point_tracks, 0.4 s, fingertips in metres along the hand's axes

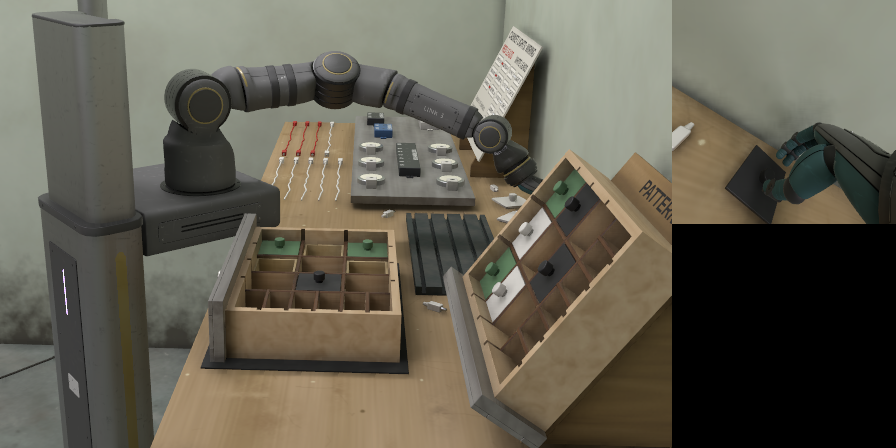R 402 16 1686, 5 95 30, 93 6 -35, 30, tips 13 19 105, 18 61 105, 4 61 105. Base. Camera 593, 1 -95 -32
0: (550.1, 169.5, 1.650)
1: (535.2, 230.6, 1.694)
2: (562.0, 232.4, 1.677)
3 thumb: (0.013, 0.019, 0.105)
4 index: (0.018, 0.061, 0.105)
5 middle: (0.004, 0.061, 0.105)
base: (0.000, 0.000, 0.000)

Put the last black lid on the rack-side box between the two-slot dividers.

0: (549.6, 178.1, 1.654)
1: (534.0, 238.5, 1.700)
2: (560.8, 240.7, 1.682)
3 thumb: (0.013, 0.018, 0.105)
